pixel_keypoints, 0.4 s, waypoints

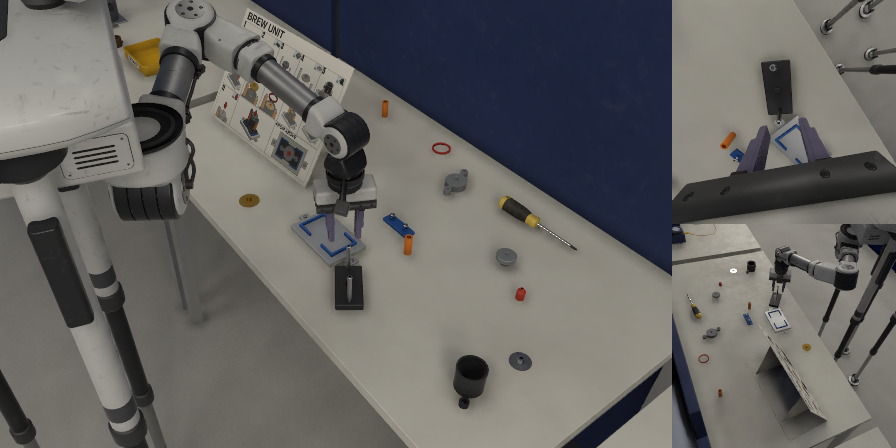R 16 16 1287, 0 75 67, -99 10 -12, 41. Base. Camera 988, 0 -75 -66

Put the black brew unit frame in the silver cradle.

R514460481538533480488534484 B500500500
